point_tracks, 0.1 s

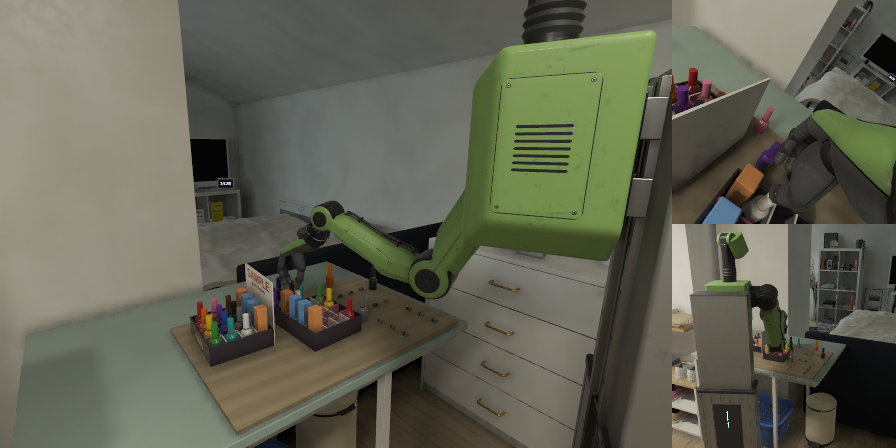R -119 157 982, -6 99 16, -73 -15 66, 24, tips 15 27 124, 24 66 125, 6 66 125, -10 40 66. Base. Camera 1310, 0 -98 -22
0: (293.1, 237.5, 0.963)
1: (296.4, 283.0, 0.967)
2: (285.8, 278.8, 0.996)
3: (0.015, 0.027, 0.124)
4: (0.024, 0.066, 0.125)
5: (0.006, 0.066, 0.125)
6: (-0.010, 0.040, 0.066)
base: (0.000, 0.000, 0.000)

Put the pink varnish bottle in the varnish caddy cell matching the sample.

0: (278.4, 232.4, 0.977)
1: (283.6, 277.2, 0.982)
2: (271.3, 272.7, 1.014)
3: (0.015, 0.024, 0.124)
4: (0.024, 0.070, 0.125)
5: (0.006, 0.070, 0.125)
6: (-0.010, 0.040, 0.065)
